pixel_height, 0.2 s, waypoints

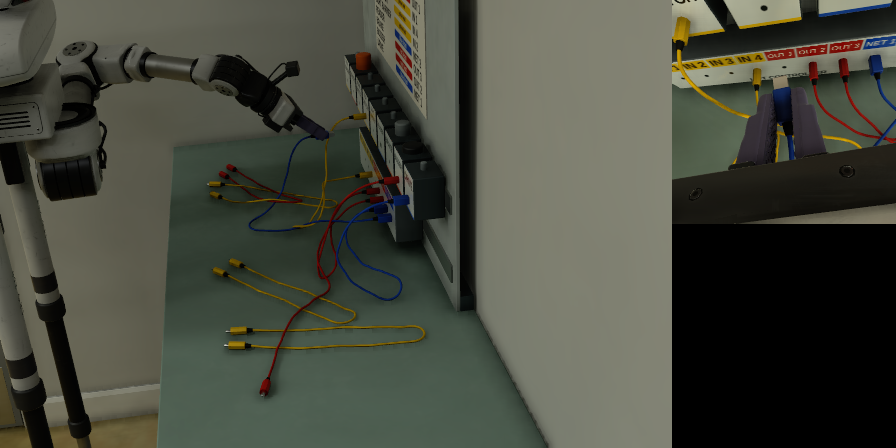R -76 671 1843, 74 65 20, 26 0 -97, 14. Base. Camera 871, -3 43 90, 100 6 0

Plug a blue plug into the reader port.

R331137202500510499486 B500500500
